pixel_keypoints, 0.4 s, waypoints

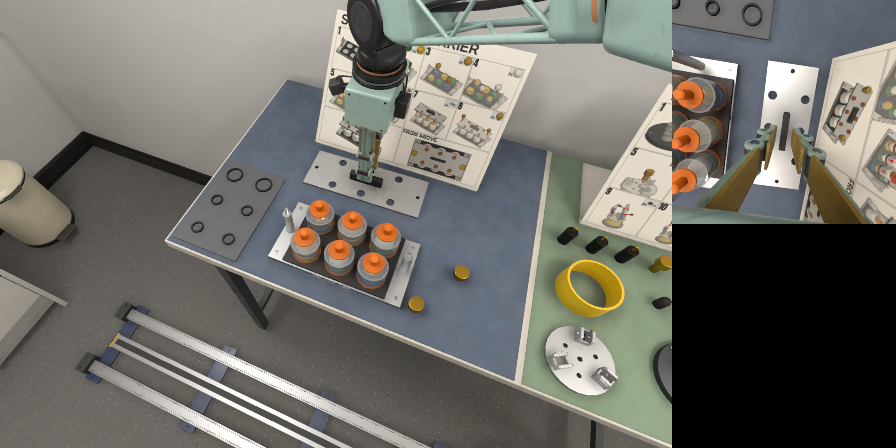R 73 -131 804, 0 52 85, 36 -80 49, 30. Base. Camera 680, 0 -52 -86

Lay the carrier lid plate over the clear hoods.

R534368534526436531533412530
